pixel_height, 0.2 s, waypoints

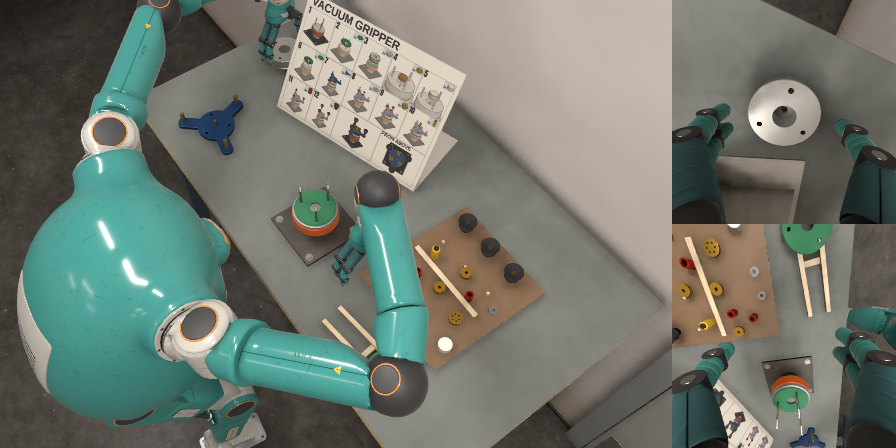R 61 1108 577, 0 100 0, -87 0 -50, 112, tips 0 -65 146, 12 64 147, -12 64 147. L -143 1232 1282, 0 100 0, 60 0 80, 116, tips 0 67 146, 12 -66 147, -12 -66 147. Base. Camera 1284, 0 86 51, 100 0 0

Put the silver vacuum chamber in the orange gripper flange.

R370259175500500500501t500500500i500500500m500500500 L283044045500500500499t500500500i500500500m500500500 B500500500
